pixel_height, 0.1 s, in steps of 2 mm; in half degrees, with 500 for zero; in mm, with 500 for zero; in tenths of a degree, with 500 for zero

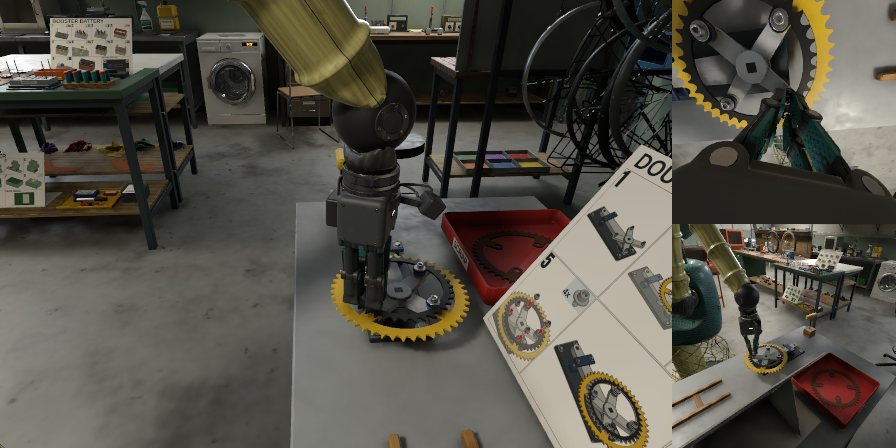R 40 347 452, 0 100 0, -33 0 -94, 9. Base. Camera 1312, 0 48 87, 100 0 0

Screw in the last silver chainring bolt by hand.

R368285483500555500497 B500500500
